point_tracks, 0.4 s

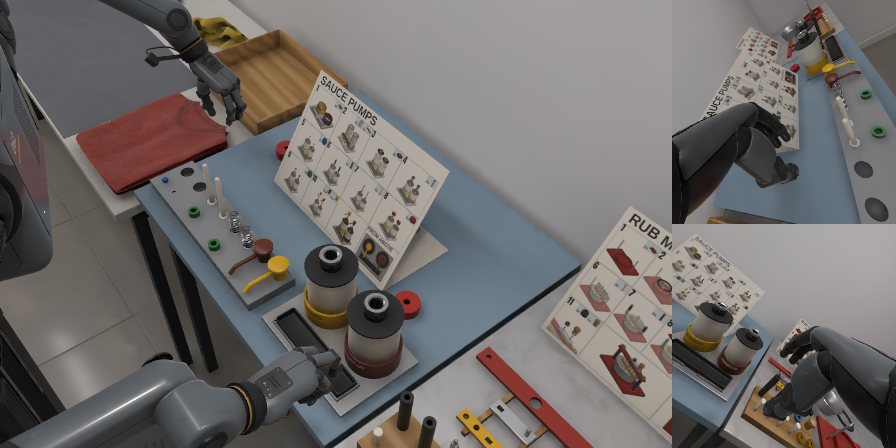R -44 238 941, 29 45 85, 71 -69 12, 70, tips 17 3 124, 27 90 125, 6 90 125, -13 40 67. L -258 -248 1461, 0 68 74, -88 -35 32, 36, tips 17 -21 124, 26 -73 125, 6 -73 124, -13 -40 67. Base. Camera 1967, 0 -68 -74
0: (274.2, 365.2, 0.840)
1: (282.3, 409.6, 0.936)
2: (326.9, 364.5, 0.947)
3: (0.017, 0.003, 0.124)
4: (0.027, 0.090, 0.125)
5: (0.006, 0.090, 0.125)
6: (-0.013, 0.040, 0.067)
10: (213.0, 67.7, 1.373)
11: (210.4, 109.5, 1.470)
12: (230.7, 116.8, 1.452)
13: (0.017, -0.021, 0.124)
14: (0.026, -0.073, 0.125)
15: (0.006, -0.073, 0.124)
16: (-0.013, -0.040, 0.067)
base: (0.000, 0.000, 0.000)

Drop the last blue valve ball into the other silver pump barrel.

0: (274.1, 365.4, 0.840)
1: (282.2, 409.7, 0.936)
2: (326.8, 364.8, 0.947)
6: (-0.013, 0.040, 0.066)
10: (182.7, 81.0, 1.401)
11: (182.1, 121.1, 1.499)
12: (201.8, 128.4, 1.481)
13: (0.017, -0.020, 0.124)
